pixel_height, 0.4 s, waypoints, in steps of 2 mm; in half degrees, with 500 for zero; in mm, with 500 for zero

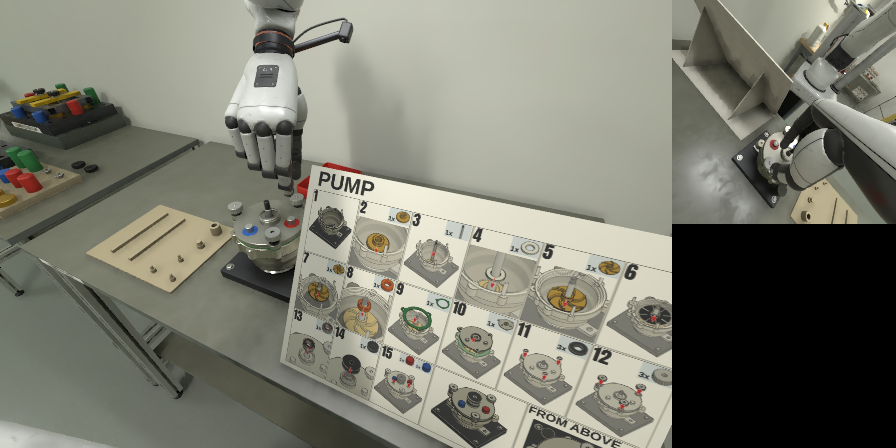R -92 278 475, 0 100 1, -13 1 -99, 16, tips 21 40 177, 21 93 178, 9 62 105, -14 57 93, -30 56 84. Camera 1321, -3 63 78, 100 5 0

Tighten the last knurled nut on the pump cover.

R287178525500467500501t500500500i500500500m500500499r500501499l500500500
